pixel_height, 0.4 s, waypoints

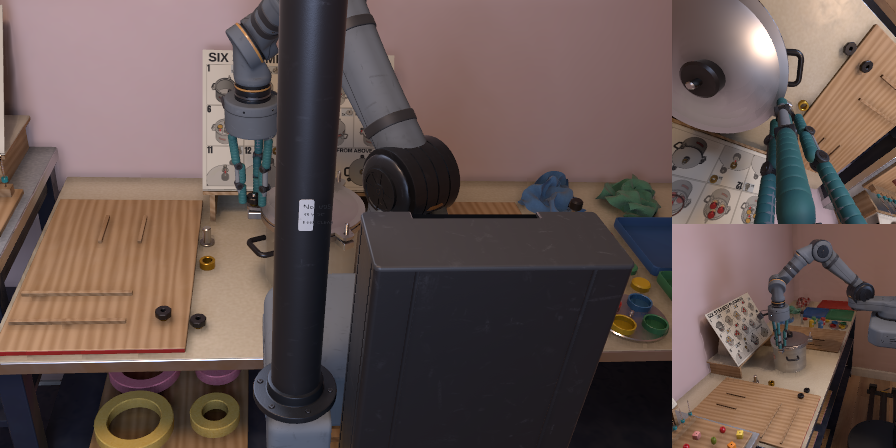R -111 681 1154, 1 100 1, -18 1 -98, 28. Base. Camera 864, 4 54 84, 100 -7 0

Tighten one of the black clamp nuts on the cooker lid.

R253194183500548500473 B500500500
